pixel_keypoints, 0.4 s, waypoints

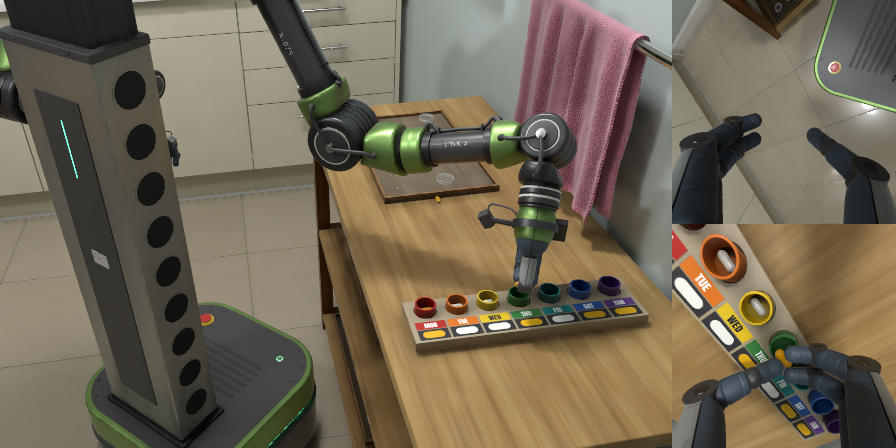R 302 101 1047, 2 83 56, 31 -54 78, 0, tips 0 -9 129, 12 9 131, -12 6 130. L -438 -138 1660, 18 61 77, -42 76 -50, 49, tips 0 34 146, 12 -33 147, -12 -33 147. Base. Camera 1482, -3 -83 -55

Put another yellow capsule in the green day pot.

R695509505684604507685596503t500501500i500498499m500501499 L309368500320435499337402501t500500500i500500500m500500500 B500500500
